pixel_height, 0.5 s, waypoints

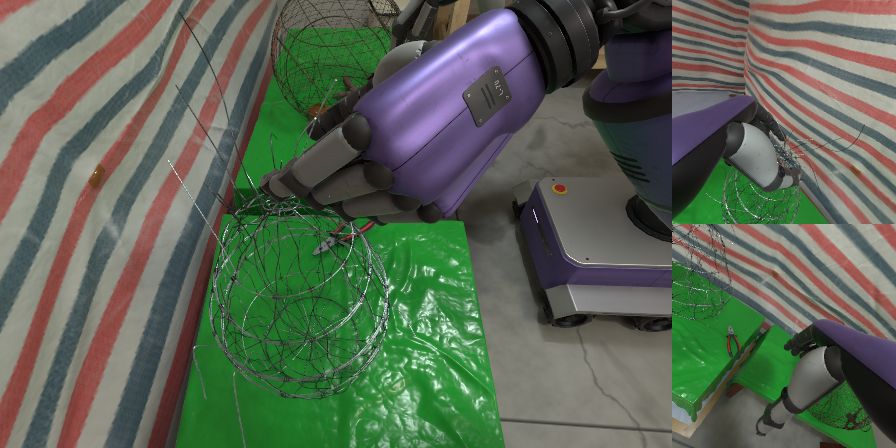R 223 410 785, 0 100 0, -100 0 7, 168, tips 26 -18 216, 37 182 218, 7 183 219, -22 184 213, -49 181 180. L -53 274 335, -72 59 37, 45 -1 89, 49, tips 26 -30 217, 26 -133 219, 11 -76 130, -17 -70 115, -37 -68 104. Camera 762, -4 77 64, 100 5 0

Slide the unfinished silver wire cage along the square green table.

R447062353500500500500 L298153488500500500480t501485499i501517498m500500497r500499498l500500498
